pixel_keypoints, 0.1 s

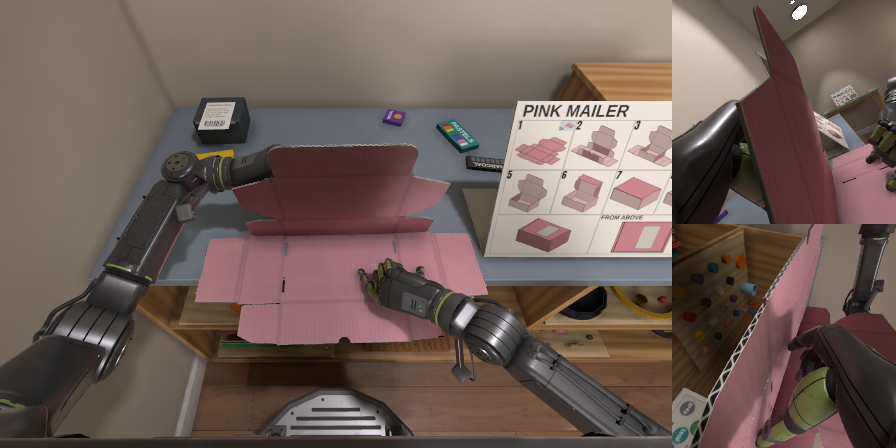R 108 97 625, -4 -38 93, -100 2 -3, 71, tips 13 -13 123, 15 105 124, 6 43 74, -10 40 66, -21 39 60. L -50 -59 577, 82 40 41, -57 56 60, 66, tips 18 7 123, 15 -104 124, 6 -44 74, -10 -40 66, -21 -39 60. Base. Head 0 54. Camera 571, 0 -59 -81

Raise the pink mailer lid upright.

R567631517572575515534577518t512510503i508486504m500501501r500500501l500500500 L411390552460460530482408532t501500500i500499500m500500500r500500500l501500500 B500500500 E499500
